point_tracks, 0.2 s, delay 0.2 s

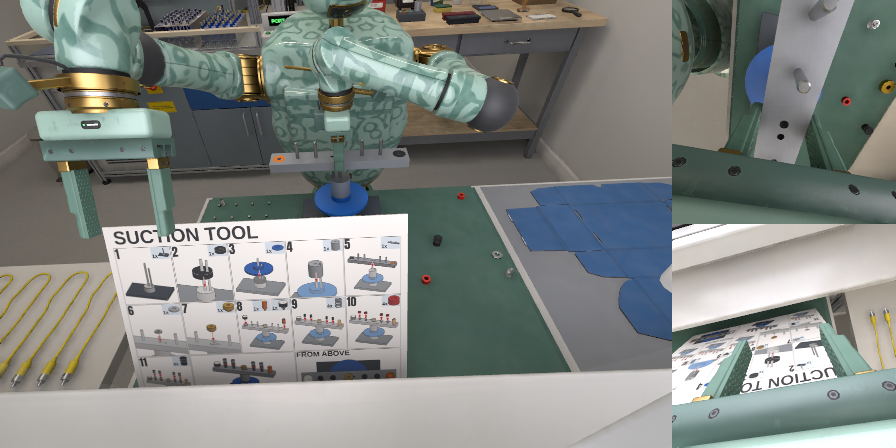R -233 1 363, 3 97 25, -100 3 1, 75. L 6 -144 711, 4 72 70, 2 70 -72, 46. Base. Camera 577, -5 -72 -70
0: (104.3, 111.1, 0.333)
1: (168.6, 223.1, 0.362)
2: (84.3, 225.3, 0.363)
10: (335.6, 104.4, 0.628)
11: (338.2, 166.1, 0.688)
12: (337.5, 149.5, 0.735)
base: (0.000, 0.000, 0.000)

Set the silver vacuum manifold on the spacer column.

0: (104.4, 110.5, 0.333)
1: (168.6, 222.5, 0.362)
2: (84.3, 224.7, 0.363)
10: (335.8, 110.6, 0.637)
11: (338.2, 169.6, 0.700)
12: (337.6, 155.5, 0.740)
